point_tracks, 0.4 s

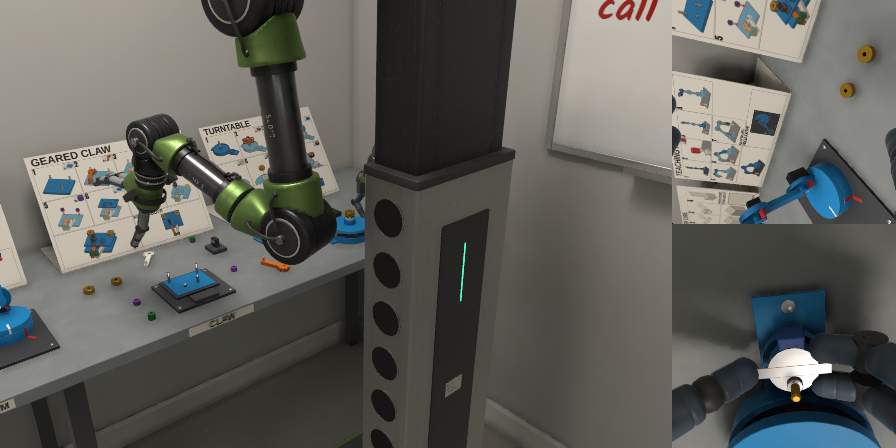R 97 -2 1722, 1 92 39, 63 30 -71, 28, tips 0 -23 129, 12 22 131, -12 22 131. L -460 -28 1269, -68 33 66, 47 88 3, 126, tips 0 75 145, 12 -74 147, -12 -74 147. Base. Camera 692, -1 -92 -39
0: (369.4, 182.7, 1.675)
1: (363.1, 219.7, 1.739)
2: (374.3, 224.7, 1.705)
3: (0.000, -0.023, 0.129)
4: (0.012, 0.022, 0.131)
5: (-0.012, 0.022, 0.131)
10: (144.5, 189.1, 1.190)
11: (134.5, 240.4, 1.271)
12: (101.6, 179.5, 1.267)
13: (0.000, 0.075, 0.145)
14: (0.012, -0.074, 0.147)
15: (-0.012, -0.074, 0.147)
base: (0.000, 0.000, 0.000)

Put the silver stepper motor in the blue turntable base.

0: (369.4, 182.9, 1.674)
1: (363.0, 219.9, 1.739)
2: (374.5, 225.0, 1.704)
3: (0.000, -0.024, 0.129)
4: (0.012, 0.024, 0.131)
5: (-0.012, 0.024, 0.131)
10: (144.5, 189.1, 1.190)
11: (134.5, 240.4, 1.272)
12: (101.6, 179.5, 1.267)
